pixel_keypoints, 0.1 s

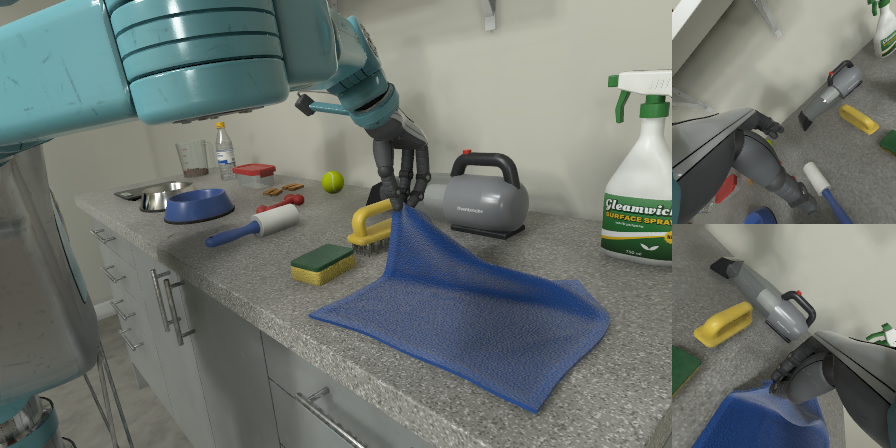R 97 -35 645, 9 96 27, 77 -24 60, 0, tips 15 36 125, 22 51 126, 5 51 125. L -177 -279 798, 11 95 29, -77 26 -58, 96, tips 15 12 123, 21 -106 124, 4 -106 125. Camera 291, -11 -95 -29

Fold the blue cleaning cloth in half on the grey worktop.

R539361480536492476543490473t502514496i498491497m500496498 L389157500
